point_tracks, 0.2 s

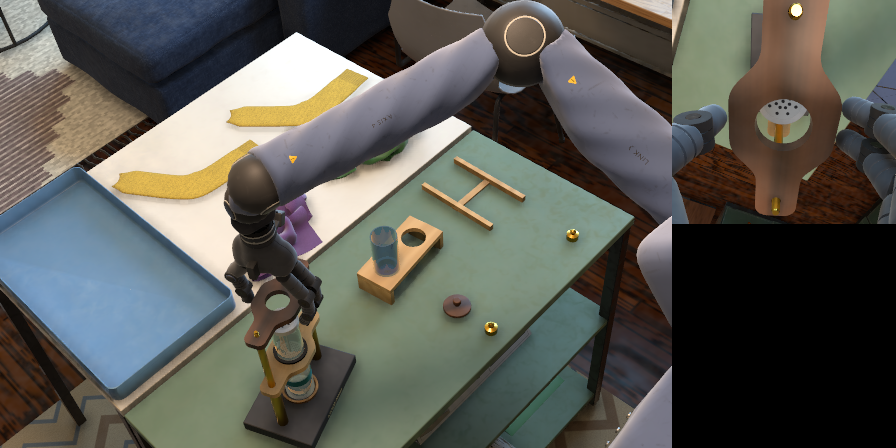R -104 138 1617, 12 67 73, 92 20 -33, 96, tips 0 -60 177, 15 58 178, -15 58 178. Camera 1576, -11 -67 -73
0: (264.4, 257.2, 1.529)
1: (247.3, 293.4, 1.636)
2: (306.3, 308.2, 1.597)
3: (0.000, -0.060, 0.177)
4: (0.015, 0.058, 0.178)
5: (-0.015, 0.058, 0.178)

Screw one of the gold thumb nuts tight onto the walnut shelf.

0: (263.8, 255.1, 1.524)
1: (246.6, 291.4, 1.632)
2: (305.9, 306.3, 1.593)
4: (0.015, 0.059, 0.178)
5: (-0.015, 0.059, 0.178)
